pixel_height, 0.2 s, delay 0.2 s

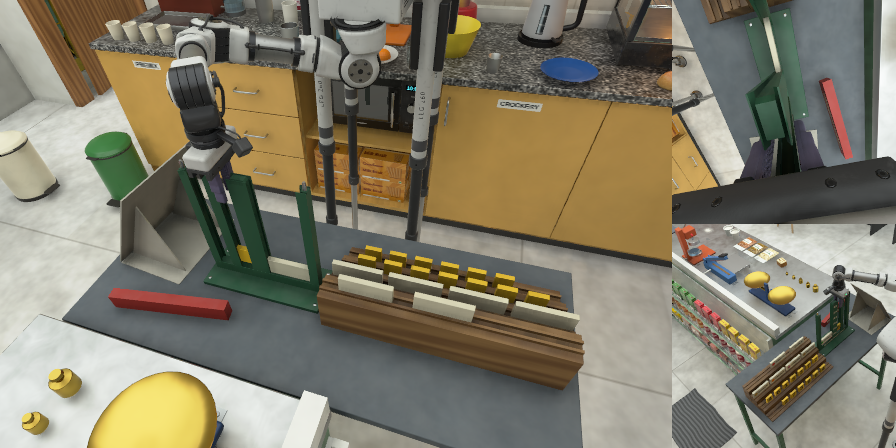R -252 529 629, 0 100 0, -32 0 -95, 26. Base. Camera 803, -4 71 70, 100 6 0

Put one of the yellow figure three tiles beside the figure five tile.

R223188279500500500500 B500500500
